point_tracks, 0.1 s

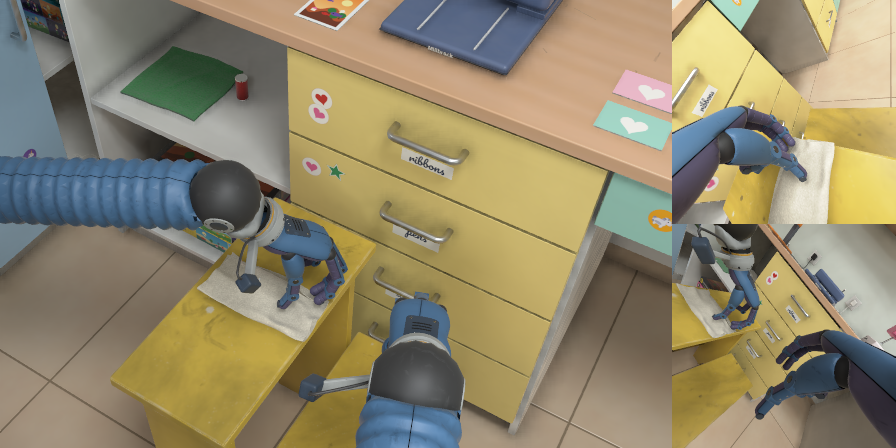R 77 166 946, 1 50 86, 20 -85 49, 65, tips 15 1 143, 24 81 142, 6 81 142, -9 31 71. L -51 103 1151, -7 68 73, -94 19 -27, 34, tips 15 -18 145, 24 -67 142, 6 -67 142, -9 -31 70. Camera 1448, 3 -67 -74
0: (407.8, 324.9, 0.842)
1: (395.3, 400.4, 0.925)
2: (406.6, 332.1, 0.967)
3: (0.015, 0.001, 0.143)
4: (0.024, 0.081, 0.142)
5: (0.006, 0.081, 0.142)
6: (-0.009, 0.031, 0.071)
10: (303.0, 238.8, 1.063)
11: (280.7, 299.5, 1.143)
12: (317.2, 291.4, 1.158)
13: (0.015, -0.018, 0.145)
14: (0.024, -0.067, 0.142)
15: (0.006, -0.067, 0.142)
16: (-0.009, -0.031, 0.070)

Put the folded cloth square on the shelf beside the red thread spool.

0: (408.0, 325.0, 0.842)
1: (395.4, 400.5, 0.925)
2: (406.7, 332.3, 0.967)
10: (302.9, 238.8, 1.064)
11: (282.1, 299.2, 1.144)
12: (315.8, 291.6, 1.158)
13: (0.015, -0.021, 0.145)
14: (0.023, -0.065, 0.142)
15: (0.006, -0.065, 0.142)
16: (-0.009, -0.031, 0.071)
